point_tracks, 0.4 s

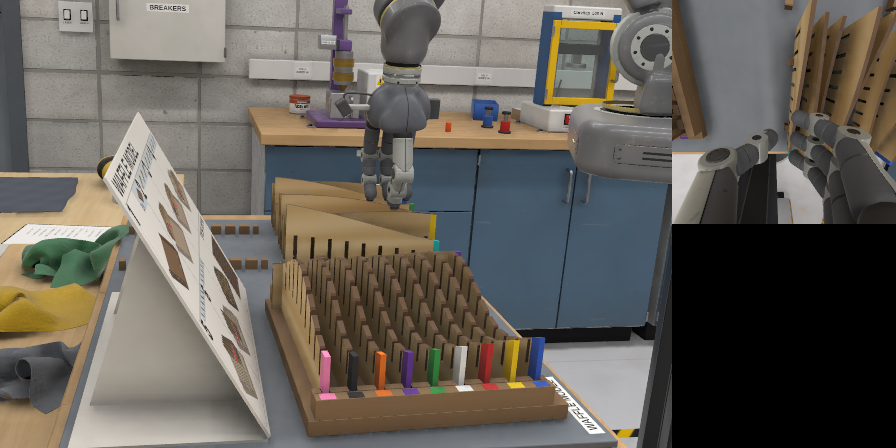R 91 -55 1281, -6 94 35, -17 -35 92, 15, tips 0 -20 176, 30 18 179, 0 18 179, -30 18 178. Base. Camera 428, 5 -96 -27
0: (397.0, 117.0, 1.239)
1: (393.4, 192.9, 1.265)
2: (388.2, 186.1, 1.297)
3: (0.000, -0.020, 0.176)
4: (0.030, 0.018, 0.179)
5: (0.000, 0.018, 0.179)
6: (-0.030, 0.018, 0.178)
base: (0.000, 0.000, 0.000)

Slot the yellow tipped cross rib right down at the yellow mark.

0: (394.6, 117.8, 1.290)
1: (390.9, 190.7, 1.316)
2: (386.1, 184.2, 1.348)
4: (0.030, 0.018, 0.178)
5: (0.000, 0.019, 0.179)
